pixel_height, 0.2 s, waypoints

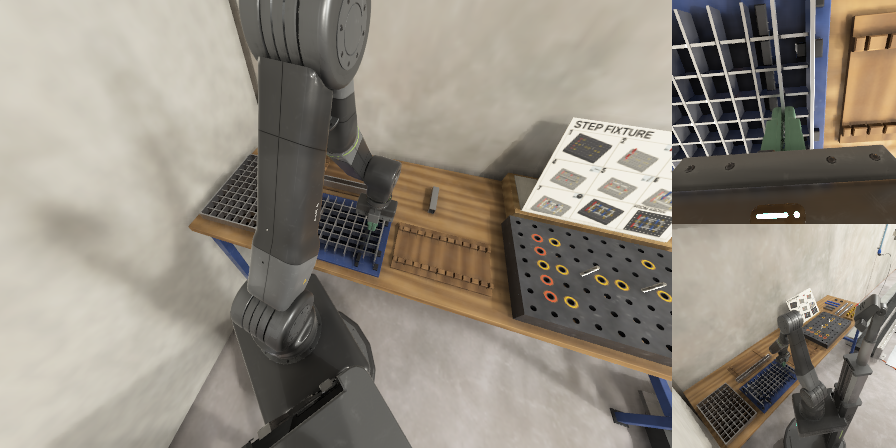R 119 604 423, 0 100 0, 95 0 -31, 2. Base. Head -32 54. Camera 659, 0 81 58, 100 0 0

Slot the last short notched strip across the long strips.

R371226052500500500498 B500500500
